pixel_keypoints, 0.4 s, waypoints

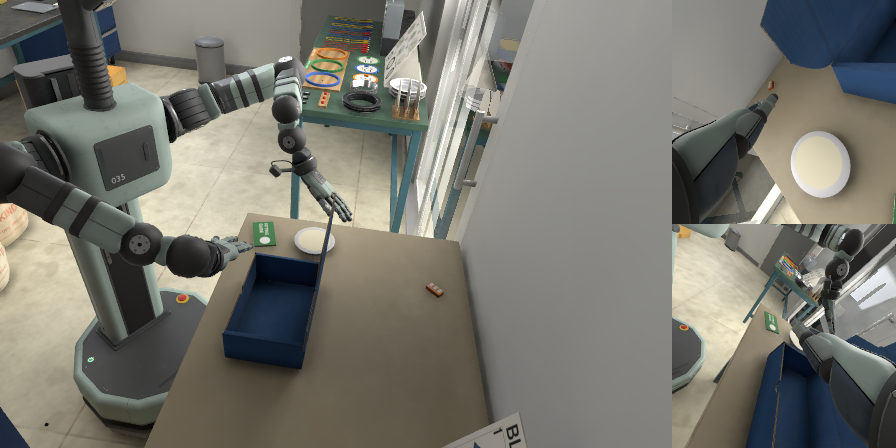R -244 100 916, -19 65 74, 41 -63 66, 23, tips 47 87 62, 22 121 81, 4 125 91, -14 122 82. L -53 -25 1157, -16 83 53, -92 -32 23, 24, tips 47 -87 62, 23 -120 81, 4 -129 86, -15 -122 82. Base. Camera 1628, 9 -78 -62

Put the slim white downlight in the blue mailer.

R401505511385558519402538518t501500499i500499501m500504495r500499501 L490417514472478497486485504t499500500i500500500m500500500r500500500 B500500500
